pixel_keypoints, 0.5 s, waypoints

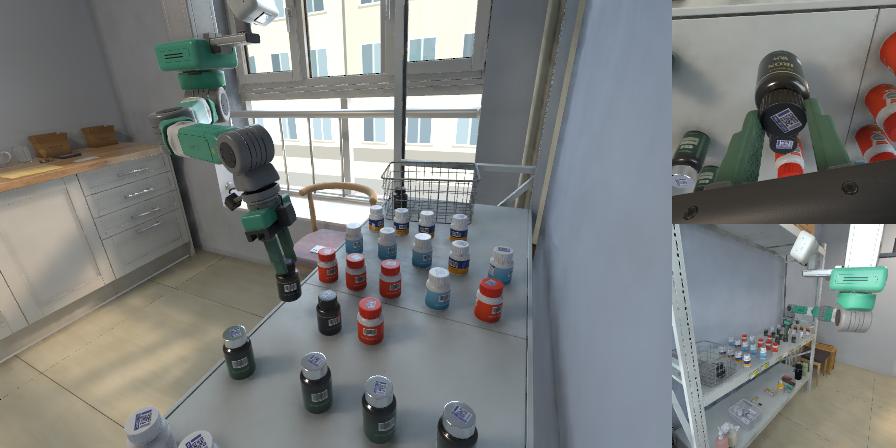R -97 74 655, 26 91 33, 29 -40 87, 34. Base. Camera 457, -6 -91 -40

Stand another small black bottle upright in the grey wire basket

R435374469451474478460462466 B500500500
